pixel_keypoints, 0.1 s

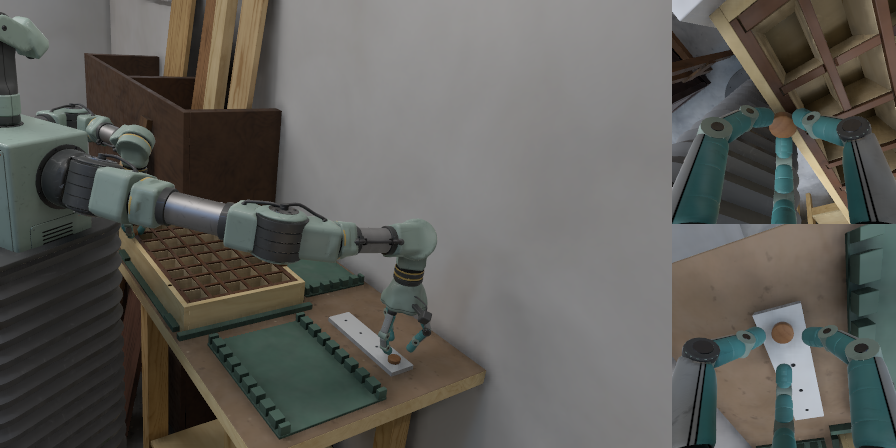R 128 251 1218, -11 92 37, -98 -17 14, 42, tips 0 -29 147, 25 14 147, -25 14 146. L -535 16 1521, -17 91 39, 82 -9 57, 22, tips 0 18 146, 17 -10 146, -17 -10 146. Base. Camera 715, 11 -92 -37

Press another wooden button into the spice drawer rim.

R568601500576680500544670500t500500500i501500501m500500501 L299445500303507498292508503t500489495i484509491m516509492 B500500500
